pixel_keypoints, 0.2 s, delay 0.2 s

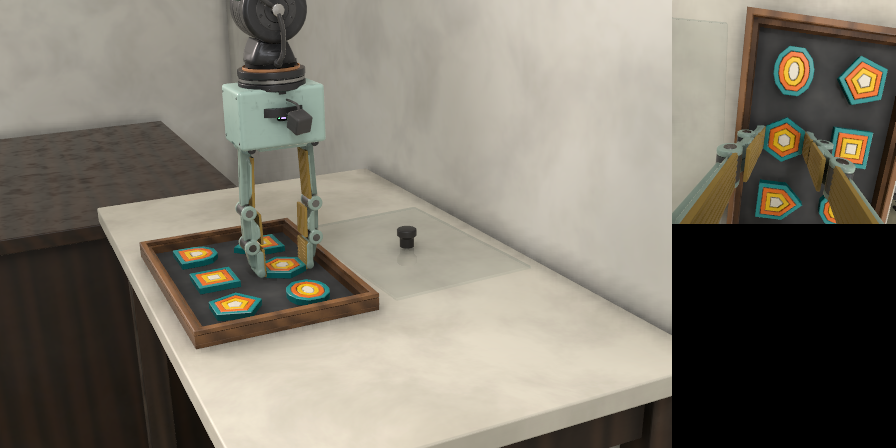R -76 41 1191, 3 94 33, -92 16 -36, 57. Camera 459, -3 -94 -33

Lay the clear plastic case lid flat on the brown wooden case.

R441416499476530501415547497
